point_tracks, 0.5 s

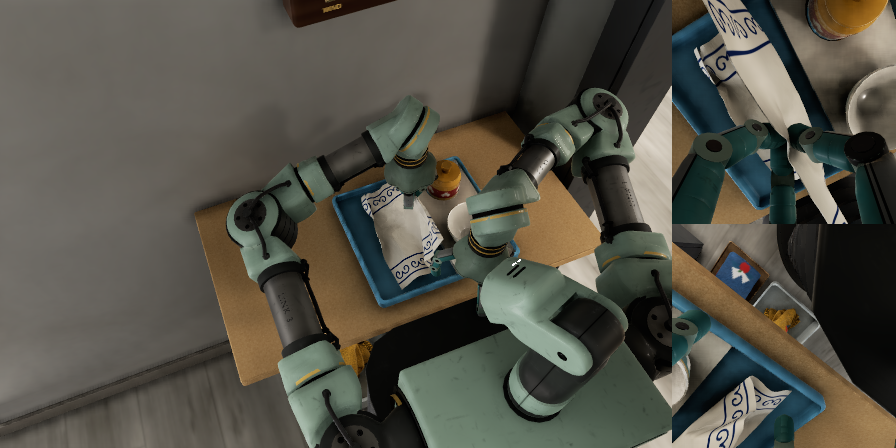R 245 111 973, 5 54 84, -85 46 -25, 116, tips 0 -66 147, 57 33 147, -57 33 147. L 146 -58 1056, 13 40 91, 91 -40 5, 0, tips 0 10 145, 7 -2 144, -3 -3 142. Base. Camera 1006, -5 -54 -84
0: (482.2, 251.0, 0.873)
1: (499.8, 266.1, 0.990)
2: (440.2, 303.2, 0.956)
3: (0.000, -0.066, 0.147)
4: (0.057, 0.033, 0.147)
5: (-0.057, 0.033, 0.147)
10: (409.3, 162.7, 0.947)
11: (414.1, 191.2, 1.056)
12: (404.9, 195.4, 1.055)
13: (0.000, 0.010, 0.145)
14: (0.007, -0.002, 0.144)
15: (-0.003, -0.003, 0.142)
base: (0.000, 0.000, 0.000)

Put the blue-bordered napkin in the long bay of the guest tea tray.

0: (482.3, 251.0, 0.873)
1: (500.0, 266.0, 0.990)
2: (440.3, 303.2, 0.956)
4: (0.057, 0.034, 0.147)
5: (-0.057, 0.034, 0.147)
10: (418.7, 158.7, 0.948)
11: (418.8, 189.5, 1.057)
12: (409.6, 193.2, 1.055)
13: (0.000, 0.002, 0.140)
14: (-0.006, 0.003, 0.136)
15: (0.005, 0.003, 0.137)
base: (0.000, 0.000, 0.001)
